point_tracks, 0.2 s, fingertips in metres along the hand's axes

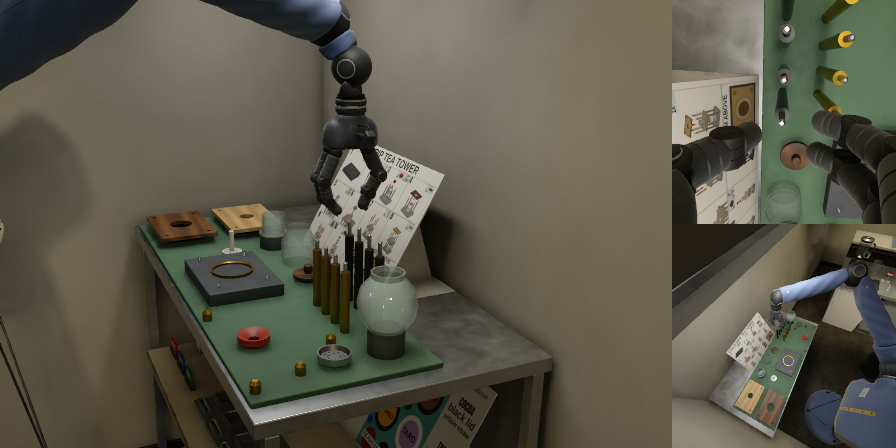R 26 -44 1511, -1 95 31, -92 11 -38, 40, tips 0 -31 176, 15 33 178, -15 31 178. Base. Camera 643, 1 -95 -31
0: (349.3, 141.1, 1.474)
1: (362.0, 199.3, 1.522)
2: (334.3, 202.3, 1.500)
3 thumb: (0.000, -0.031, 0.176)
4 index: (0.015, 0.033, 0.178)
5 middle: (-0.015, 0.031, 0.178)
base: (0.000, 0.000, 0.000)

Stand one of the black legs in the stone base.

0: (349.3, 140.9, 1.474)
1: (363.1, 198.9, 1.523)
2: (333.2, 202.2, 1.499)
3 thumb: (0.000, -0.034, 0.177)
5 middle: (-0.015, 0.033, 0.178)
